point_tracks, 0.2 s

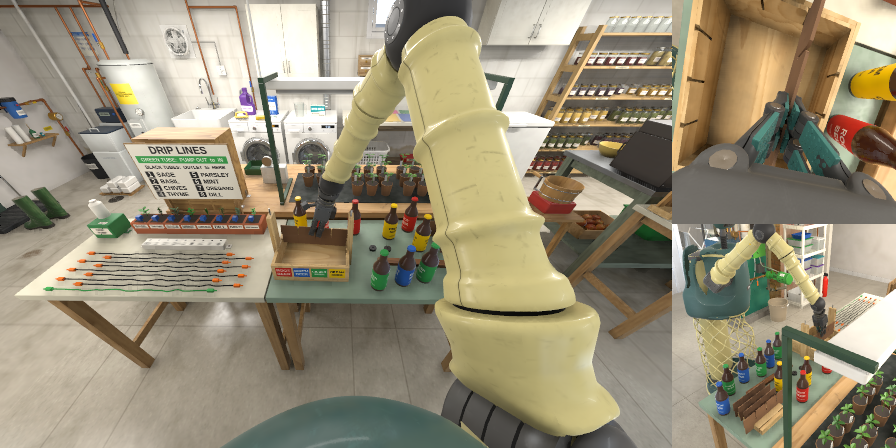R -81 31 902, -29 74 61, 4 -63 78, 2. Base. Camera 1515, 0 -78 -62
0: (322.4, 207.3, 0.829)
1: (314.5, 232.5, 0.893)
2: (315.1, 228.8, 0.911)
base: (0.000, 0.000, 0.000)

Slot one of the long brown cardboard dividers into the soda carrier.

0: (323.4, 209.4, 0.835)
1: (315.5, 234.0, 0.900)
2: (316.0, 230.7, 0.916)
base: (0.000, 0.000, 0.001)
